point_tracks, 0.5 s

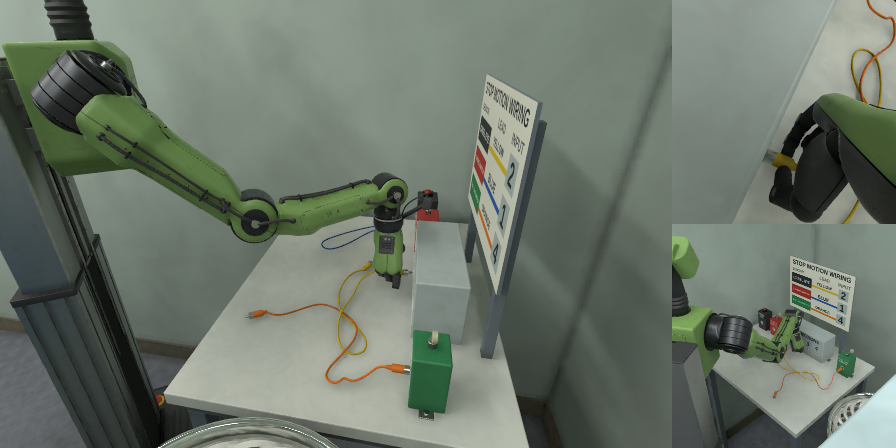R 147 122 883, 23 54 81, -23 84 -50, 2, tips 18 34 106, 20 56 107, 6 45 63, -10 43 56. Base. Camera 1406, -2 -89 -45
0: (390.8, 249.7, 0.786)
1: (396.8, 269.6, 0.889)
2: (395.5, 277.9, 0.878)
3: (0.018, 0.034, 0.106)
4: (0.020, 0.056, 0.107)
5: (0.006, 0.045, 0.063)
6: (-0.010, 0.043, 0.056)
base: (0.000, 0.000, 0.000)

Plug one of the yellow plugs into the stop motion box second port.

0: (393.0, 249.7, 0.785)
1: (398.2, 270.2, 0.887)
2: (397.0, 277.7, 0.877)
3: (0.020, 0.046, 0.100)
4: (0.020, 0.045, 0.101)
5: (0.007, 0.046, 0.062)
6: (-0.010, 0.043, 0.055)
